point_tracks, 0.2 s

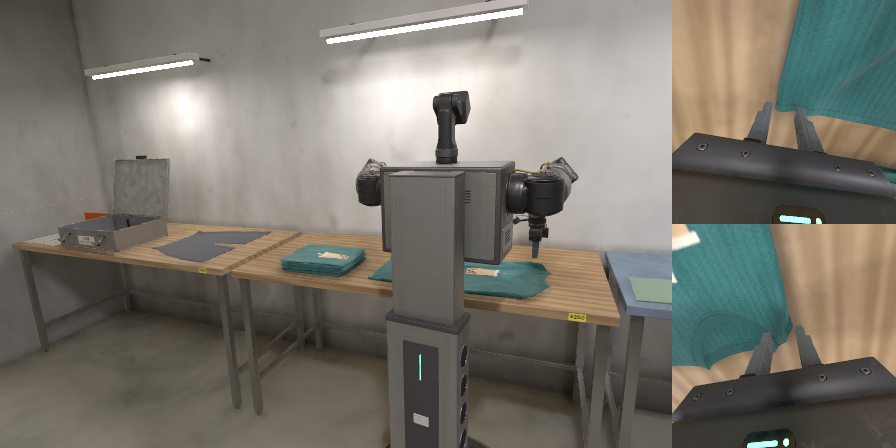R 836 124 1794, 8 96 27, 49 -28 83, 32. L 312 86 2090, 8 96 27, -49 28 -83, 32. Base. Camera 646, -6 -97 -23
0: (535.7, 225.2, 1.761)
1: (533.7, 254.6, 1.772)
2: (535.0, 250.5, 1.815)
10: (397.8, 216.9, 2.058)
11: (397.0, 242.2, 2.069)
12: (400.9, 239.0, 2.112)
base: (0.000, 0.000, 0.000)

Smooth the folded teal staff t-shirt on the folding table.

0: (535.7, 223.5, 1.745)
1: (533.6, 253.5, 1.753)
2: (535.0, 249.0, 1.800)
10: (396.7, 215.5, 2.041)
11: (395.6, 241.1, 2.049)
12: (399.8, 237.7, 2.096)
